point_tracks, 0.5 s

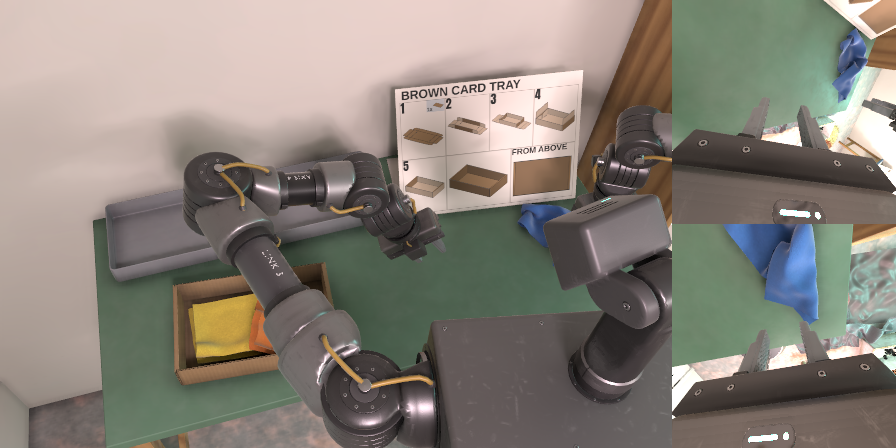R 518 24 1320, 3 61 79, 96 -23 15, 43. L 181 53 1269, 48 37 80, 86 -40 -32, 40. Base. Camera 1203, -2 -61 -79
0: (608.8, 196.8, 1.225)
1: (576.4, 238.3, 1.315)
2: (604.5, 231.1, 1.324)
10: (403.8, 228.0, 1.173)
11: (441.9, 244.1, 1.259)
12: (414.0, 256.2, 1.279)
base: (0.000, 0.000, 0.000)

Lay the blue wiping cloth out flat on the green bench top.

0: (579.7, 214.7, 1.295)
1: (554.5, 254.6, 1.383)
2: (575.2, 243.9, 1.398)
10: (403.4, 228.0, 1.173)
11: (441.5, 244.1, 1.259)
12: (413.7, 256.2, 1.279)
